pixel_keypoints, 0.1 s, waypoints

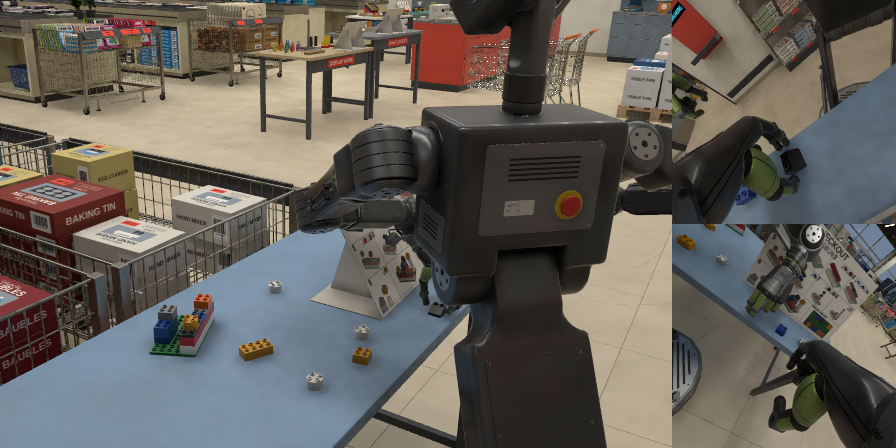R 482 117 1563, -2 94 35, -86 -20 48, 26, tips 16 18 106, 16 76 108, 6 43 74, -10 40 67, -21 39 60. L 239 186 1585, -3 94 35, -84 -21 50, 47, tips 15 -16 124, 23 -77 125, 6 -78 125, -10 -40 66, -22 -39 60. Base. Camera 748, 2 -94 -35

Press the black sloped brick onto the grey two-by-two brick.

R714502500719579499695570501t501499500m500500500r500500500l499501499 L604550501588615501614625501t500500500i500499500m500500500r500500499l500500500 B500500500
